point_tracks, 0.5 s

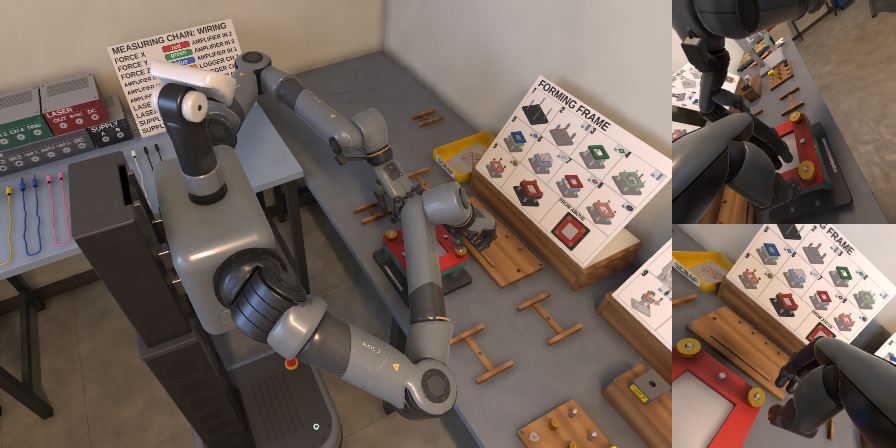R 307 40 1096, 3 67 74, 88 -36 29, 23, tips 17 27 123, 25 65 124, 6 68 125, -14 63 121. L 136 -28 1161, 4 67 74, -65 -54 53, 22, tips 20 -29 123, 25 -66 124, 6 -68 125, -14 -64 121. Base. Camera 1014, -3 -67 -74
0: (475.8, 204.3, 1.007)
1: (458.4, 243.7, 1.090)
2: (473.2, 236.8, 1.102)
3: (0.017, 0.027, 0.123)
4: (0.025, 0.065, 0.124)
5: (0.006, 0.068, 0.125)
6: (-0.014, 0.063, 0.121)
10: (392.1, 175.7, 1.072)
11: (383.7, 207.2, 1.172)
12: (395.7, 216.1, 1.150)
13: (0.020, -0.029, 0.123)
14: (0.025, -0.066, 0.124)
15: (0.006, -0.068, 0.125)
16: (-0.014, -0.064, 0.121)
base: (0.000, 0.000, 0.000)

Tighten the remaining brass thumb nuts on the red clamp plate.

0: (494.8, 219.9, 0.915)
1: (472.9, 266.2, 0.989)
2: (491.0, 250.3, 1.017)
3: (0.017, 0.015, 0.123)
4: (0.027, 0.078, 0.125)
5: (0.006, 0.079, 0.125)
6: (-0.016, 0.078, 0.121)
10: (387.9, 136.1, 1.098)
11: (376.3, 168.0, 1.204)
12: (395.0, 180.6, 1.170)
13: (0.017, -0.014, 0.123)
14: (0.027, -0.079, 0.124)
15: (0.006, -0.081, 0.125)
16: (-0.016, -0.079, 0.121)
